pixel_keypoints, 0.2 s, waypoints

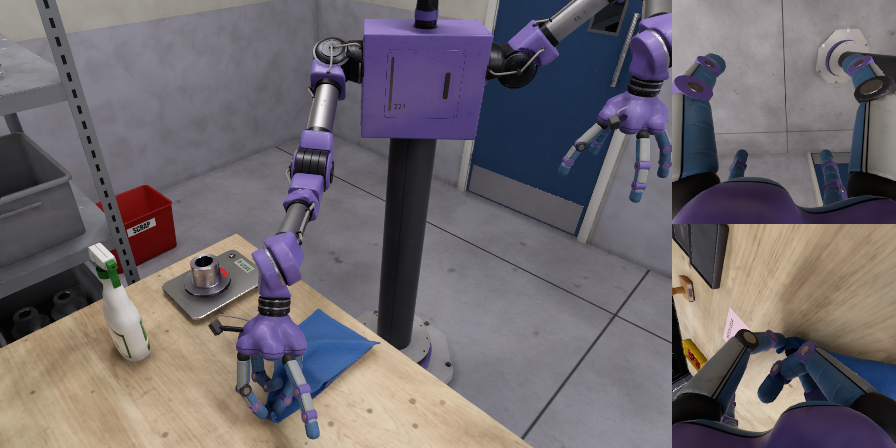R -127 345 895, -7 100 3, 77 3 63, 8, tips 0 -10 177, -25 0 113, -1 17 178, -140 0 160. L 632 -123 1094, 0 82 57, -100 -3 4, 195, tips 0 110 179, 110 0 179, 0 -110 179, -110 0 179. Camera 816, 0 -82 -57

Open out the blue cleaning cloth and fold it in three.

R435679501422777496440770505t500490502i500500500m500505501
